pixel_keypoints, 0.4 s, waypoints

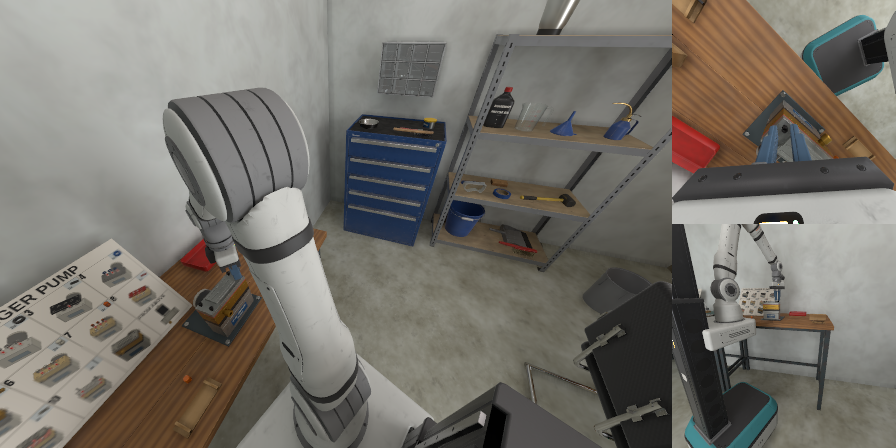R -290 140 653, 0 76 65, 48 57 -67, 17. Base. Head -51 40. Camera 1496, 0 -76 -64

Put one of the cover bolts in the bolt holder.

R388531507400566506402580506 B500500500
